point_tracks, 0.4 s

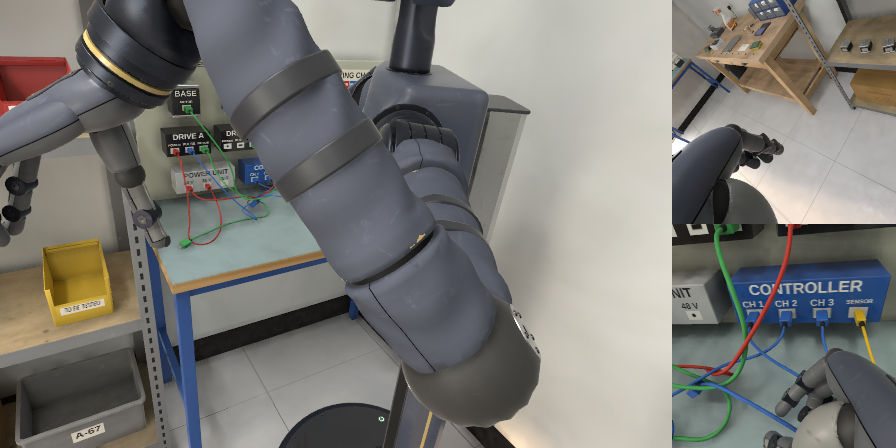R -150 -86 1478, -68 72 10, -36 -46 81, 6, tips 15 32 124, 16 61 125, 6 43 74, -10 40 66, -21 39 59. L -205 5 354, -9 88 46, 100 7 7, 96, tips 15 12 123, 21 -106 124, 4 -106 125, -13 -107 122, -28 -104 102. Base. Camera 666, 9 -88 -46
0: (314.9, 171.4, 1.466)
1: (291.8, 199.1, 1.467)
2: (289.7, 195.9, 1.488)
3: (0.015, 0.032, 0.124)
4: (0.016, 0.061, 0.125)
5: (0.006, 0.043, 0.074)
6: (-0.010, 0.040, 0.066)
7: (-0.021, 0.039, 0.059)
10: (51.0, 74.8, 0.298)
11: (155.1, 233.8, 0.357)
12: (6.7, 224.1, 0.350)
13: (0.015, 0.012, 0.123)
14: (0.021, -0.106, 0.124)
15: (0.004, -0.106, 0.125)
16: (-0.013, -0.107, 0.122)
17: (-0.028, -0.104, 0.102)
base: (0.000, 0.000, 0.000)

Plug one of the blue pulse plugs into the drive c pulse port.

0: (314.9, 171.4, 1.466)
1: (291.7, 198.7, 1.469)
2: (289.9, 196.2, 1.486)
3: (0.015, 0.035, 0.124)
4: (0.016, 0.059, 0.125)
5: (0.006, 0.043, 0.075)
7: (-0.021, 0.039, 0.060)
10: (50.8, 74.8, 0.298)
11: (154.9, 233.8, 0.357)
12: (6.6, 224.1, 0.350)
